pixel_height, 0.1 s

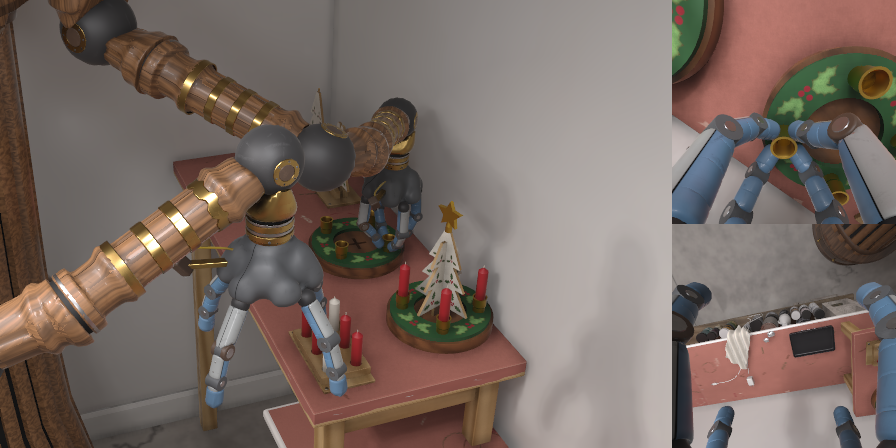R -60 805 1025, 0 100 0, 57 0 82, 195, tips 0 -110 179, 109 0 179, 0 109 179, -109 0 179. L 149 1088 1780, 0 100 0, -93 0 -38, 22, tips 0 21 178, 21 1 178, 0 -21 178, -21 0 178. Base. Camera 1147, 2 51 86, 100 -3 0

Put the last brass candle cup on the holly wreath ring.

R270350342500500500500 L388238059500500500501t500501500i501500500m500499500r499500500 B500500500
